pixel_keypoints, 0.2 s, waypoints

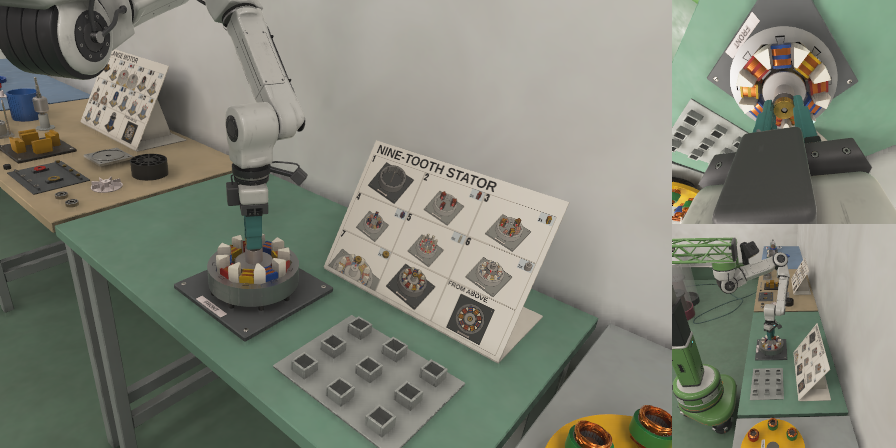R -161 27 1006, -5 89 46, -24 -46 86, 28. Base. Camera 616, 5 -89 -46

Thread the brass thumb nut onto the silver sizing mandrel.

R415435501415532493419509508 B500500500
